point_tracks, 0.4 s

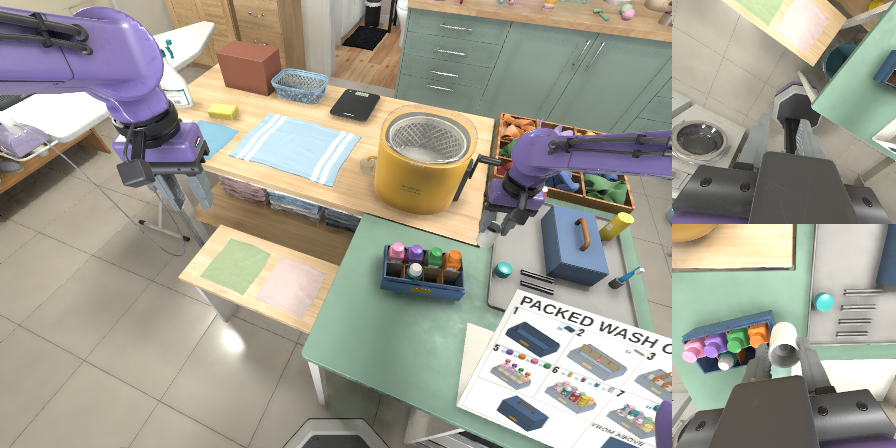R 361 6 693, 1 62 78, 98 16 -13, 36. L -226 -39 475, 1 62 79, 100 -1 0, 35. Base. Head 0 52. Camera 741, 0 -62 -79
0: (517.0, 188.5, 0.599)
1: (479.9, 223.7, 0.697)
2: (505.5, 227.7, 0.690)
10: (154.5, 132.9, 0.381)
11: (208.3, 197.9, 0.475)
12: (173.4, 198.1, 0.475)
base: (0.000, 0.000, 0.000)
head: (0.000, 0.907)

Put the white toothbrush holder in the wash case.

0: (477.8, 182.9, 0.608)
1: (448.4, 218.8, 0.705)
2: (469.0, 221.9, 0.699)
10: (154.3, 132.9, 0.381)
11: (208.2, 197.9, 0.475)
12: (173.3, 198.1, 0.475)
base: (0.000, 0.000, 0.001)
head: (0.002, 0.908)
